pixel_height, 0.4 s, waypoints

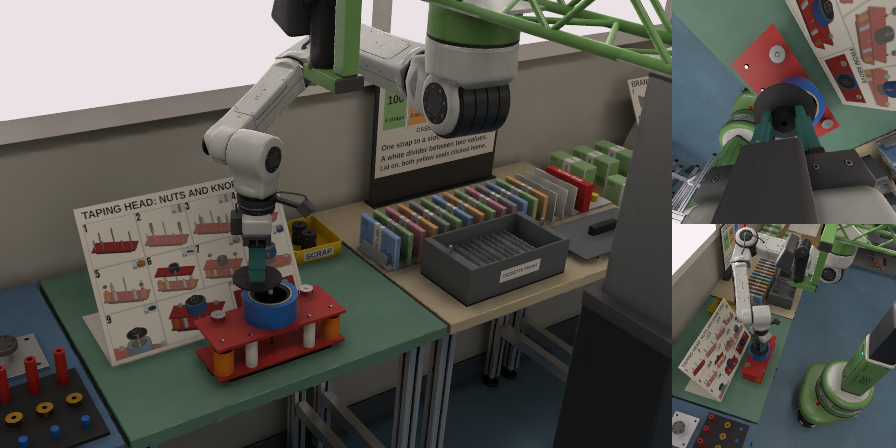R -117 736 1247, 0 100 0, -9 0 100, 32. Base. Camera 931, 2 46 89, 100 -4 0

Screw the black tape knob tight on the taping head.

R270269181500451500468 B500500500
